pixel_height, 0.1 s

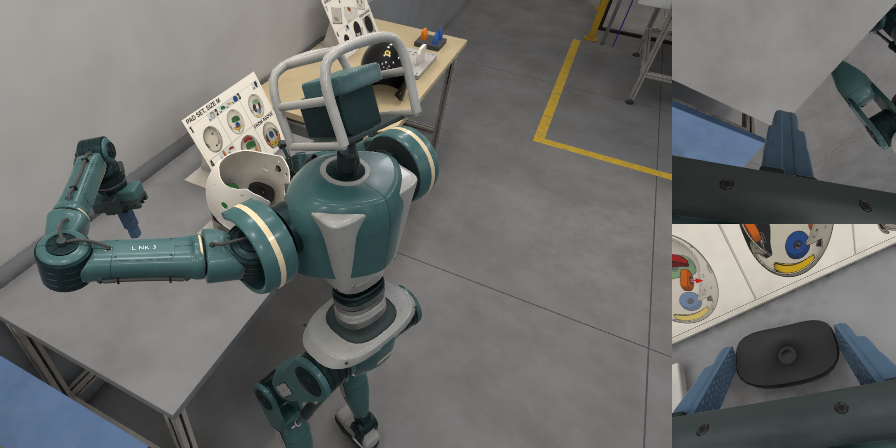R -192 1115 1467, -58 63 51, 66 0 75, 93. L -436 831 852, 21 97 -15, 98 -22 -2, 0. Base. Camera 1151, 3 68 74, 100 -4 0

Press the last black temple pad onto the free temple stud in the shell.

R269174036500500500491 L134231320 B500500500
